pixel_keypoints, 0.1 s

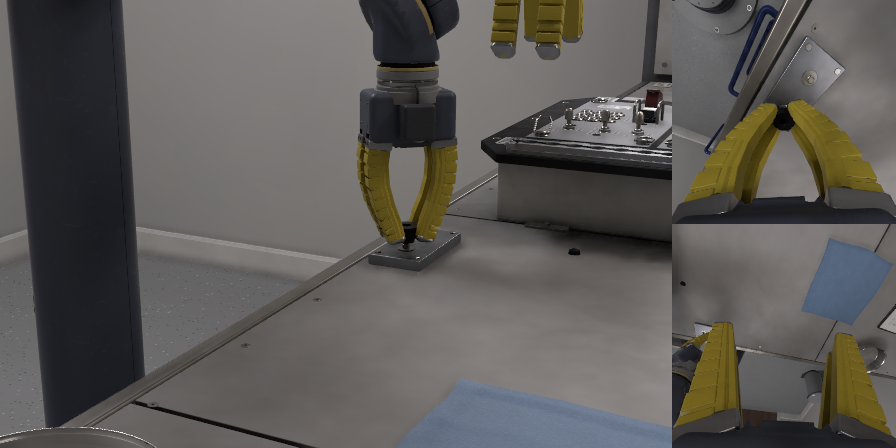R 152 -130 727, 0 96 27, -33 25 -91, 110. L 75 11 1041, 1 97 25, 98 -6 20, 11. Camera 1103, 0 -96 -27

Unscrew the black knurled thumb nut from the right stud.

R711079500 L570347500590511501548516499
